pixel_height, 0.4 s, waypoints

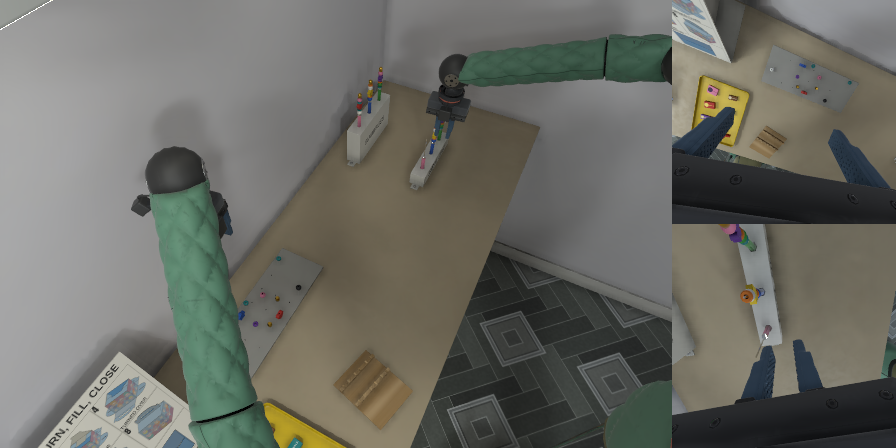R 295 929 1036, 0 100 1, 92 0 -39, 23. L -246 701 463, 0 100 0, 33 0 94, 110. Base. Camera 1123, -2 80 60, 100 2 0

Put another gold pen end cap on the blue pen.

R420159177499480499500 L210253421500500500500
